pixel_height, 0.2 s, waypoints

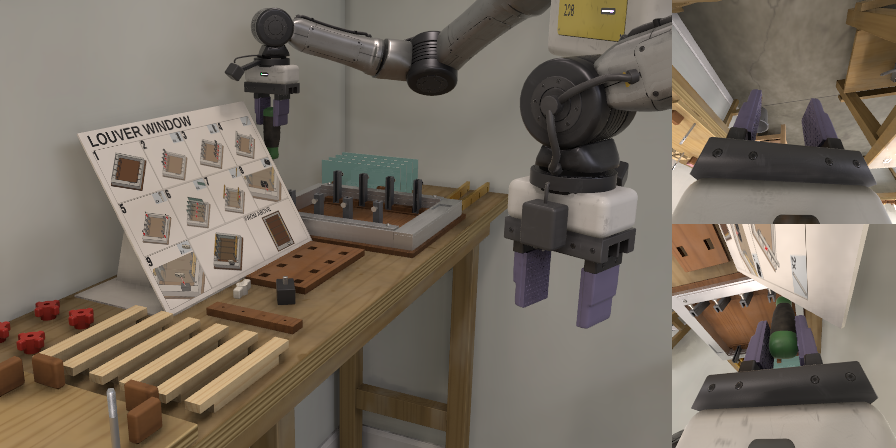R -126 224 1496, -2 100 -2, -88 -1 47, 29. L 198 253 626, 0 100 -1, 66 0 -75, 52. Base. Camera 453, 0 28 96, 100 0 0

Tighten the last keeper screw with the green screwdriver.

R271116233500499500491 L562298200 B500500500
